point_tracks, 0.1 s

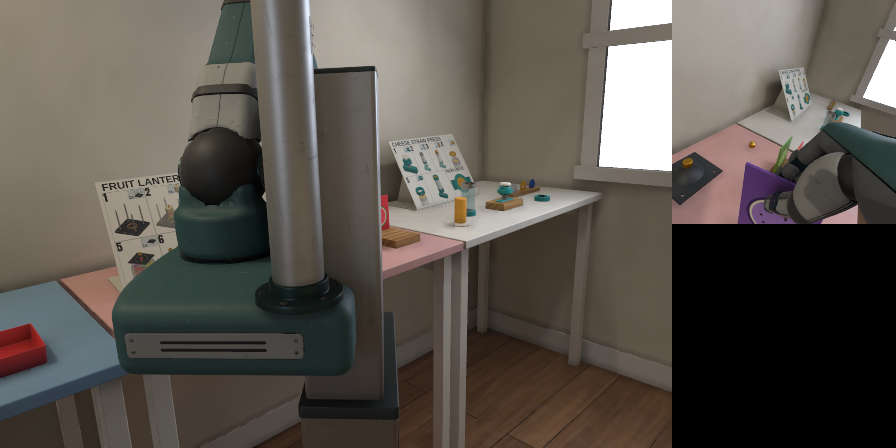R -53 -165 1346, -28 77 58, 65 -29 70, 0, tips 15 39 125, 21 53 126, 4 52 126. Base. Camera 437, -4 -97 -24
0: (327.5, 121.9, 1.277)
1: (312.7, 162.2, 1.339)
2: (317.8, 160.7, 1.353)
3: (0.015, 0.039, 0.125)
4: (0.021, 0.053, 0.126)
5: (0.004, 0.052, 0.126)
base: (0.000, 0.000, 0.000)

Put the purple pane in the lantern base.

0: (331.0, 128.8, 1.290)
1: (316.6, 168.9, 1.351)
2: (321.5, 167.3, 1.365)
3: (0.015, 0.047, 0.122)
4: (0.020, 0.047, 0.124)
5: (0.004, 0.049, 0.124)
